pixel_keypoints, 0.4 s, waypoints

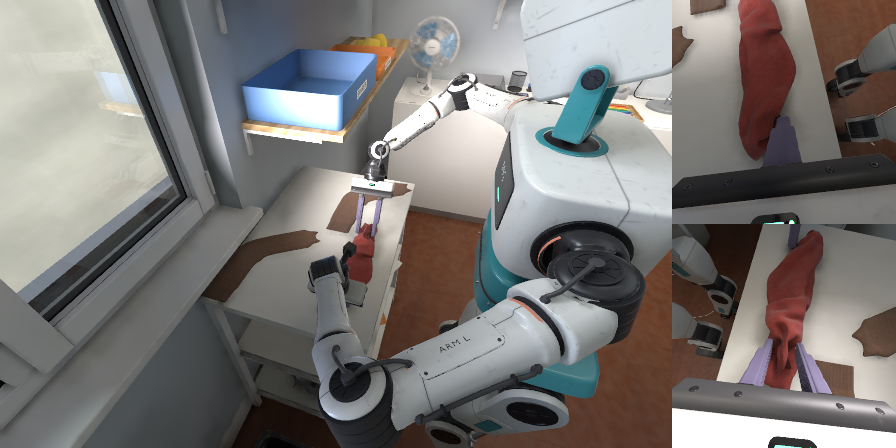R 97 23 1074, -14 97 18, -96 -18 23, 40. L 29 208 892, 18 42 89, 93 21 -29, 0. Base. Camera 1545, -2 -75 -66

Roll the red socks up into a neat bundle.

R534452497 L502598503514617501505612504 B500500500
